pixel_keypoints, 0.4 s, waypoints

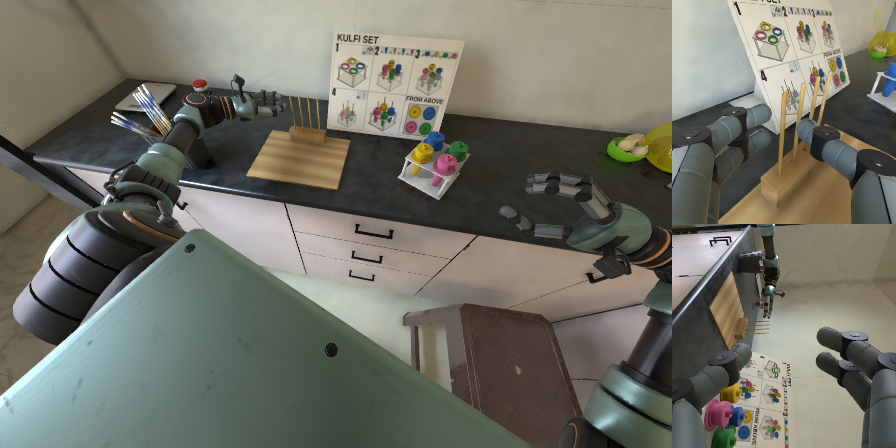R 312 -40 374, -85 -44 29, 0 -55 -84, 52, tips 0 -35 146, 12 34 147, -12 34 147. L -177 -388 719, 86 -31 40, 48 73 -48, 20, tips 0 19 145, 12 -18 147, -12 -18 147. Base. Head 32 57. Camera 544, 0 -54 -84

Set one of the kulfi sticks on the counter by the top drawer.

R771511500670483505702438494t500500500i500500500m500500500 L407327507448327504442316510t500500500i500500499m500501500 B500500500
